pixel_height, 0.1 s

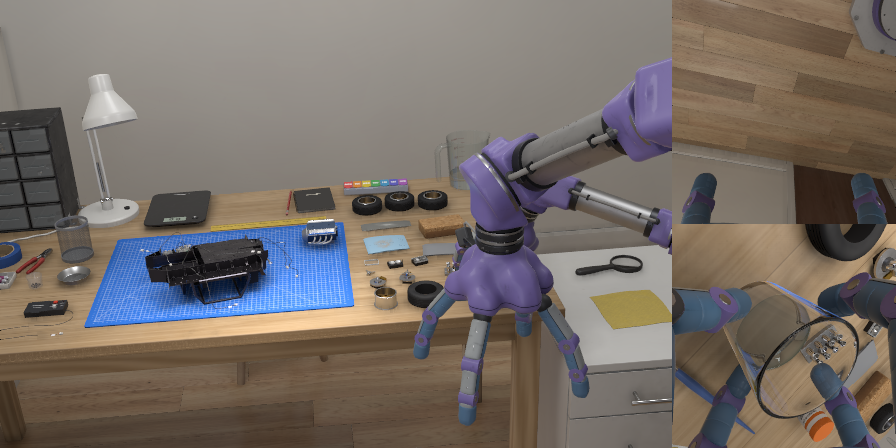R 263 951 1787, -42 86 29, -11 -37 92, 75, tips 0 -47 179, 48 0 179, 0 48 178, -46 0 178. L 172 690 1021, 0 100 0, 48 0 88, 195, tips 0 110 179, 110 0 179, 0 -110 179, -110 0 179. Camera 1010, -3 42 91, 100 6 0

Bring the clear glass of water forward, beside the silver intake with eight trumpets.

R481269058500500500486t500504499i494500499m501494499r506499499 L497365320
